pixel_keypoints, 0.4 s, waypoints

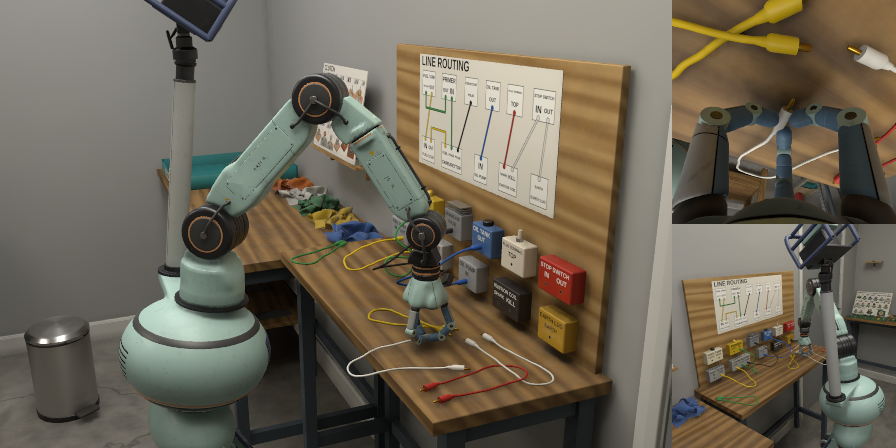R 193 253 1541, 2 96 29, 34 26 -90, 12, tips 0 -15 131, 12 8 131, -11 7 131. Base. Camera 714, -2 -96 -29

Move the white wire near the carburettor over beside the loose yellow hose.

R588602502586675499590681506t500505497i500495499m504494496 B500500500
